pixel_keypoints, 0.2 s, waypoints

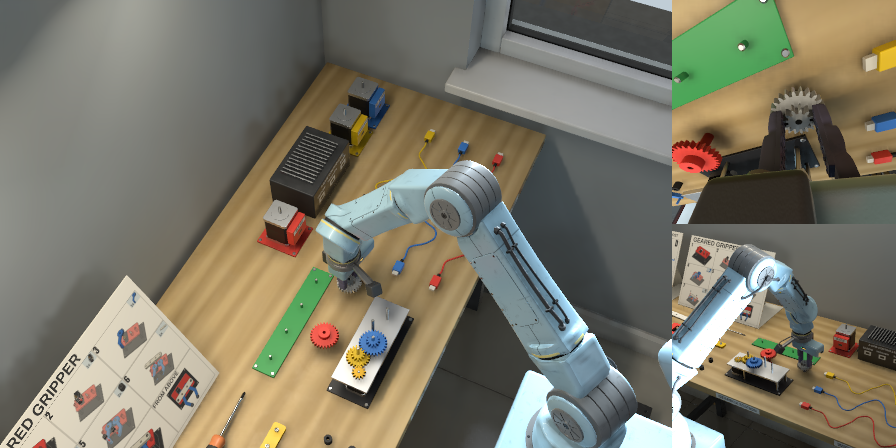R 18 120 1831, 3 58 82, 61 -66 45, 26. Camera 1603, -4 -58 -81

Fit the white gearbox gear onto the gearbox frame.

R507530490505584493511574487
